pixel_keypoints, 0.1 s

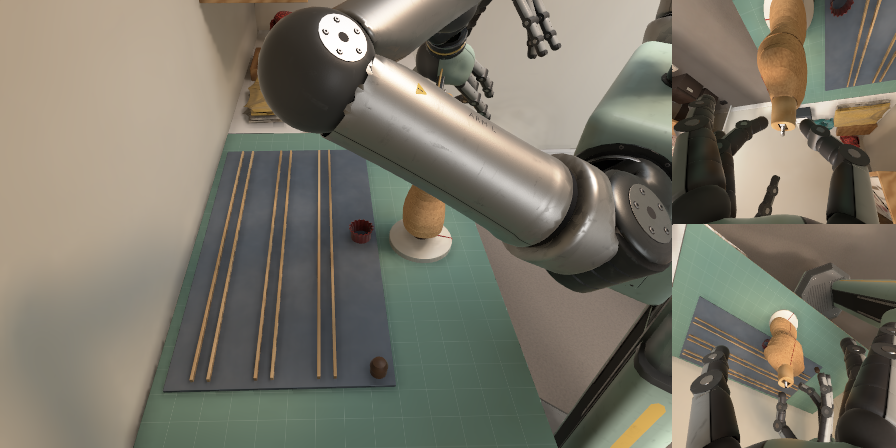R 310 -354 872, 1 75 66, 65 50 -58, 126, tips 0 -76 145, 23 102 130, 0 74 147, -23 102 129. L 194 -233 830, 19 28 94, -94 -23 25, 36, tips 0 28 145, 23 -82 144, 0 -26 146, -23 -79 144. Base. Camera 1575, 0 -74 -67

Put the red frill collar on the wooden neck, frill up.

R675129499629209499694239499t500500500i500502498m500500500r500500501 L601255451579313461621323454t500511500i500489493m500489500r500484491 B500500500
